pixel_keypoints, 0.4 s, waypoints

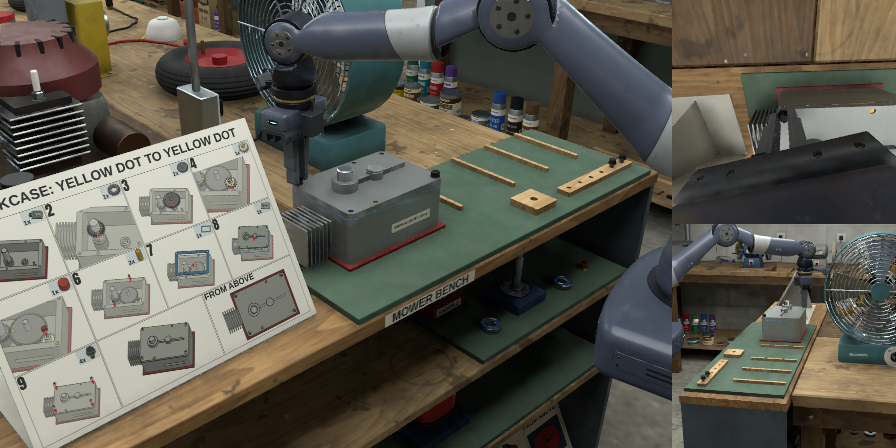R -63 -82 1257, 1 88 47, 56 -39 73, 14. Base. Camera 653, 0 -88 -48

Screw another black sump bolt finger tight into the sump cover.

R458320500454429503468421497 B500500500
